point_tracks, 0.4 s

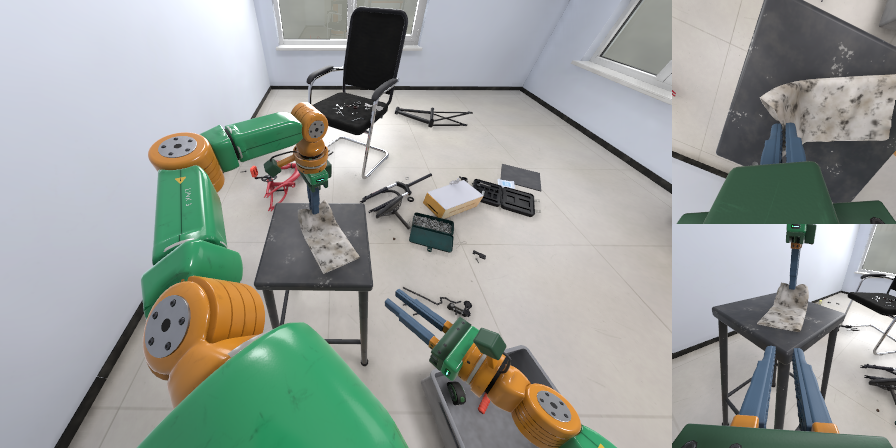R 117 149 434, -62 -40 68, 77 -47 43, 20. L -56 -42 578, -4 60 80, 47 71 -52, 4. Head 46 49. Camera 1121, 0 -66 -75
0: (456.5, 347.7, 0.353)
1: (388.6, 306.2, 0.425)
2: (402.1, 293.5, 0.442)
10: (310.9, 170.0, 0.482)
11: (315.1, 209.9, 0.572)
12: (311.2, 203.7, 0.584)
head: (0.798, 0.849)

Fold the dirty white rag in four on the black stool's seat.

0: (456.5, 347.8, 0.353)
1: (388.6, 306.2, 0.426)
2: (402.1, 293.5, 0.443)
10: (322.3, 177.4, 0.432)
11: (323.0, 216.8, 0.527)
12: (319.3, 210.6, 0.536)
